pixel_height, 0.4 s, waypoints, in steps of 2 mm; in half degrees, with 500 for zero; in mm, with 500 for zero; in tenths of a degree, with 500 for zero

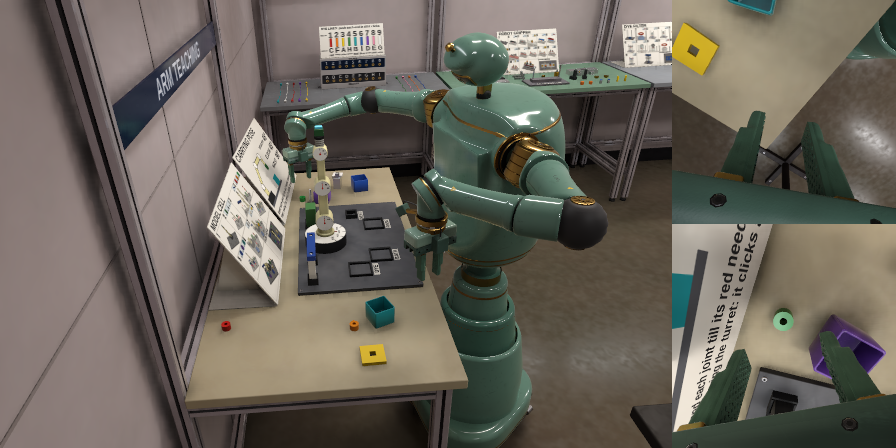R -170 777 1730, 0 100 -1, 84 1 54, 59. L 184 677 946, 1 100 0, 89 -1 46, 33. Base. Camera 1727, -2 50 87, 100 5 0

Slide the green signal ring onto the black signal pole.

R301195434500501500500 L428271525 B500500500
